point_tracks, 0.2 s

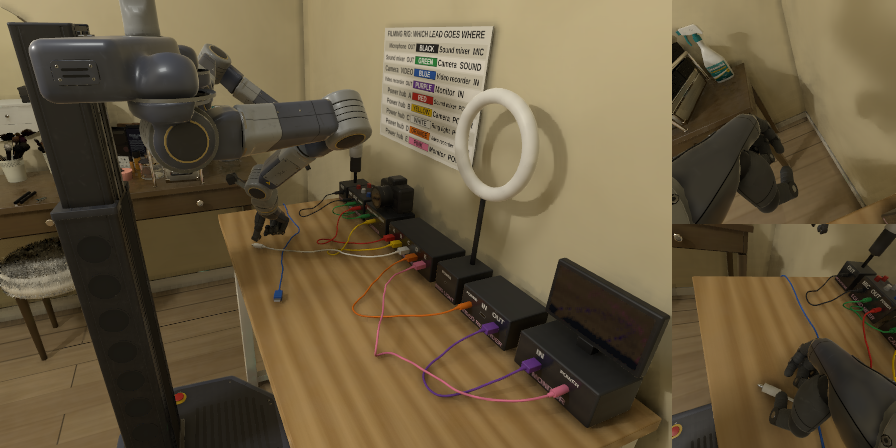R -212 43 1174, -31 87 39, 39 -26 88, 12, tips 17 28 106, 17 66 107, 6 43 74, -10 40 66, -22 39 60. L -112 -206 1533, 29 80 52, 38 40 -84, 9, tips 17 -30 107, 17 -65 108, 7 -43 74, -10 -40 66, -21 -39 60. Base. Camera 567, 0 -91 -43
0: (271.3, 200.9, 1.127)
1: (257.9, 239.6, 1.160)
2: (264.1, 236.4, 1.188)
3: (0.017, 0.028, 0.106)
4: (0.017, 0.066, 0.107)
5: (0.006, 0.043, 0.074)
6: (-0.010, 0.040, 0.066)
7: (-0.022, 0.039, 0.060)
10: (294.2, 138.9, 1.471)
11: (306.5, 169.1, 1.521)
12: (304.0, 166.9, 1.545)
13: (0.017, -0.030, 0.107)
14: (0.017, -0.065, 0.108)
15: (0.007, -0.043, 0.074)
16: (-0.010, -0.040, 0.066)
17: (-0.021, -0.039, 0.060)
base: (0.000, 0.000, 0.000)

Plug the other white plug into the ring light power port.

0: (269.3, 202.3, 1.129)
1: (256.2, 241.1, 1.161)
2: (261.9, 237.7, 1.190)
3: (0.017, 0.027, 0.106)
7: (-0.021, 0.039, 0.059)
10: (294.1, 138.7, 1.471)
11: (306.5, 169.0, 1.521)
12: (304.0, 166.7, 1.545)
13: (0.018, -0.029, 0.106)
14: (0.017, -0.064, 0.108)
